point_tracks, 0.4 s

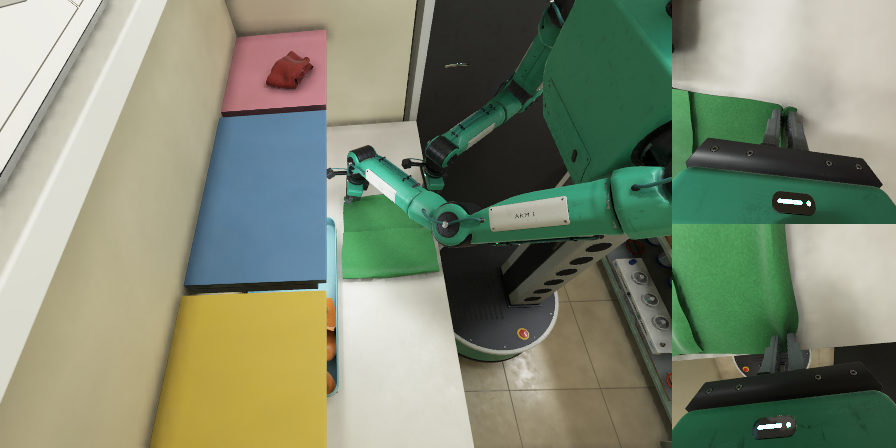R 303 -103 1201, -3 52 85, -7 -85 52, 11. L 44 -88 1214, -17 49 85, 4 -86 51, 11. Base. Camera 1027, -8 -50 -86
0: (432.7, 170.3, 1.099)
1: (424.3, 196.7, 1.193)
2: (422.5, 189.4, 1.209)
10: (355.1, 176.5, 1.112)
11: (347.8, 193.8, 1.222)
12: (347.6, 201.3, 1.206)
base: (0.000, 0.000, 0.000)

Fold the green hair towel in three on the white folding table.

0: (432.7, 171.6, 1.100)
1: (424.2, 197.5, 1.196)
2: (422.6, 191.1, 1.210)
10: (354.9, 177.7, 1.112)
11: (347.5, 195.7, 1.221)
12: (347.4, 202.1, 1.207)
